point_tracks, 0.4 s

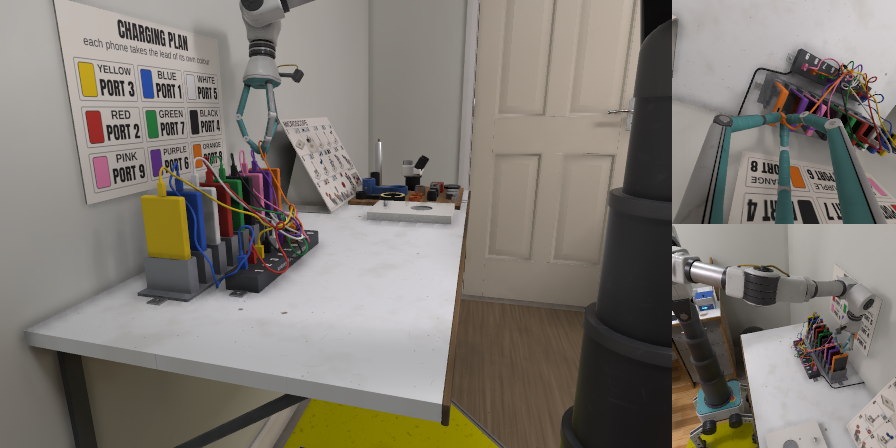R -170 -169 998, -2 100 5, -41 4 -91, 1, tips 0 -11 197, 3 3 198, -4 3 198. Base. Camera 286, -2 -97 -25
0: (260.8, 95.4, 0.992)
1: (262.9, 149.3, 1.007)
2: (257.8, 148.2, 0.988)
3: (0.000, -0.011, 0.197)
4: (0.003, 0.003, 0.198)
5: (-0.004, 0.003, 0.198)
base: (0.000, 0.000, 0.000)

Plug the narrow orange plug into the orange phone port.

0: (260.4, 98.7, 0.994)
1: (267.0, 153.3, 1.027)
2: (252.2, 150.6, 0.973)
3: (0.000, 0.013, 0.187)
4: (-0.028, -0.016, 0.179)
5: (0.028, -0.016, 0.179)
